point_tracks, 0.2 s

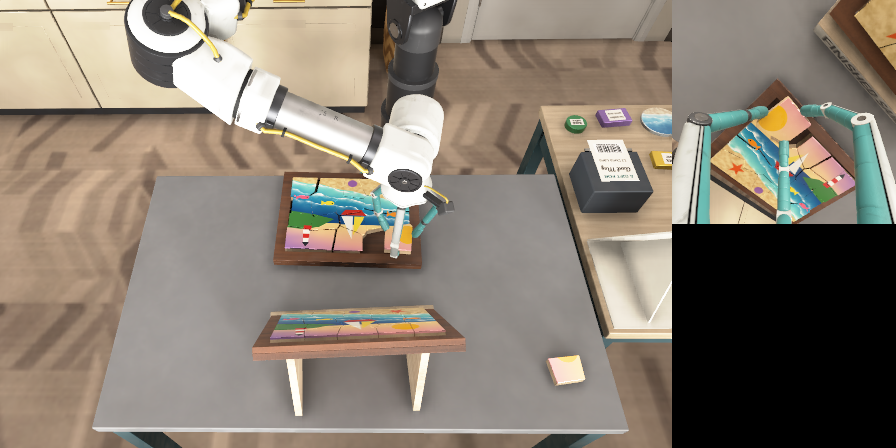R 121 25 998, 2 56 83, -97 22 -12, 51, tips 0 -31 199, 28 16 199, -28 16 199. Base. Camera 1734, -2 -56 -83
0: (403.6, 198.0, 0.898)
1: (415.7, 231.7, 1.002)
2: (380.3, 240.0, 0.993)
3: (0.000, -0.031, 0.199)
4: (0.028, 0.016, 0.199)
5: (-0.028, 0.016, 0.199)
base: (0.000, 0.000, 0.000)

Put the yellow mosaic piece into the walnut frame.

0: (384.6, 193.7, 0.911)
1: (394.3, 227.4, 1.015)
2: (367.0, 234.7, 1.006)
3: (0.000, -0.027, 0.198)
4: (0.021, 0.013, 0.198)
5: (-0.021, 0.012, 0.198)
